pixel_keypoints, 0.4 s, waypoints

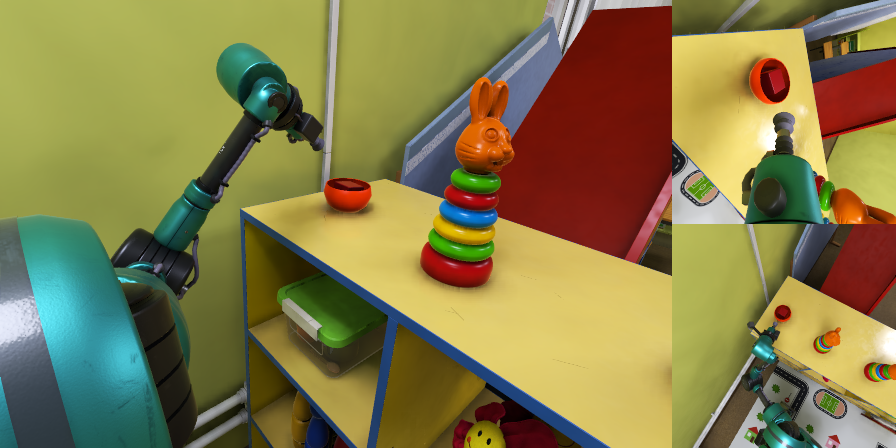R -31 -139 617, 46 30 84, 52 -85 2, 40. Camera 1166, 7 -91 -40

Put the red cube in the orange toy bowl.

done
